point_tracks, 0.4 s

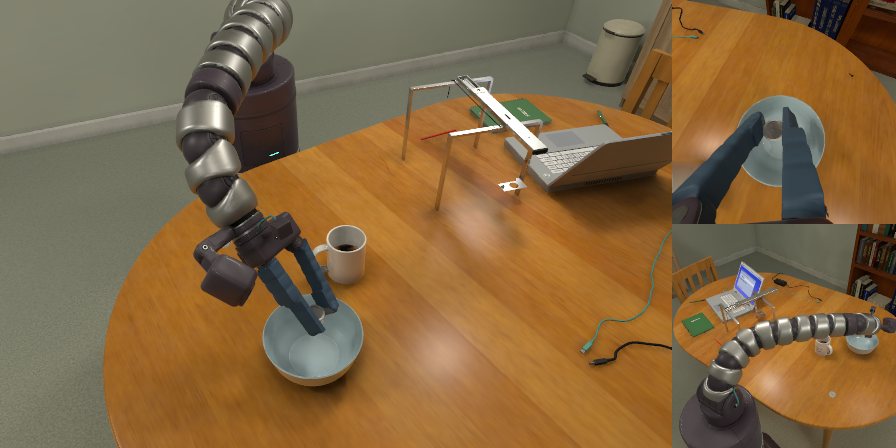R -33 168 799, 54 82 17, -53 49 -69, 31. Camera 786, 0 -74 -68
0: (273.9, 265.6, 0.779)
1: (323.3, 314.5, 0.816)
2: (306.1, 334.0, 0.781)

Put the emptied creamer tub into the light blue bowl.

0: (268.7, 286.1, 0.805)
1: (322.6, 329.1, 0.834)
2: (305.4, 349.6, 0.804)
